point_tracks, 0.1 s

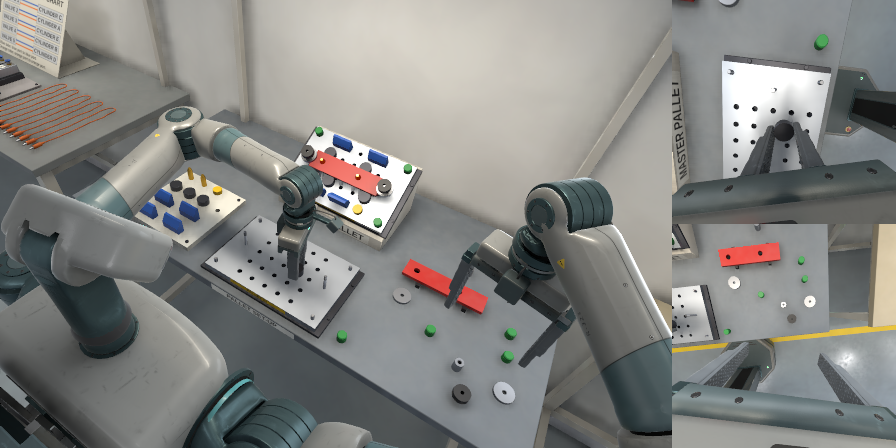R 244 166 653, -9 70 71, 69 55 -46, 128. L -96 107 990, -10 70 71, -28 66 -70, 35. Base. Camera 867, 9 -70 -71
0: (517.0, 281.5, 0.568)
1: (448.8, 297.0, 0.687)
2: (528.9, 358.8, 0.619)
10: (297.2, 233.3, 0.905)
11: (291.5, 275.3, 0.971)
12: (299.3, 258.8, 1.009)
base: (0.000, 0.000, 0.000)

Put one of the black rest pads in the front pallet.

0: (516.8, 281.3, 0.568)
1: (448.6, 296.9, 0.687)
2: (528.6, 358.6, 0.619)
10: (301.6, 246.6, 0.901)
11: (296.5, 286.5, 0.970)
12: (302.8, 272.6, 1.001)
